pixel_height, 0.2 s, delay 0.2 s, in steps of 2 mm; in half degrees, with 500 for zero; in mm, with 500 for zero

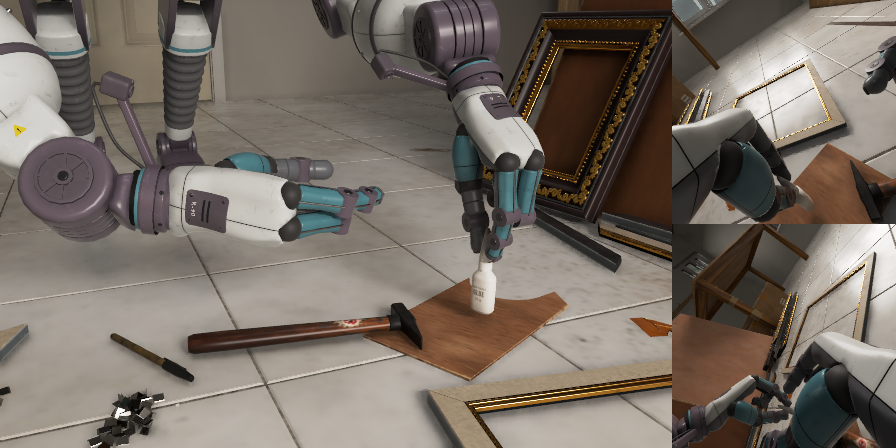R 5 155 616, 76 4 65, 63 18 -75, 35, tips 21 20 153, 21 96 155, 9 55 92. L 167 230 655, -2 100 -5, -43 4 90, 0, tips 22 -45 153, 24 -71 155, 9 -56 78. Camera 331, 0 31 95, 100 1 0

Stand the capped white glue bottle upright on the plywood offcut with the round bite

R341183088500500500501t500500500i500500500m500500500 L488242049500500500500t501493498i501506498m500500500
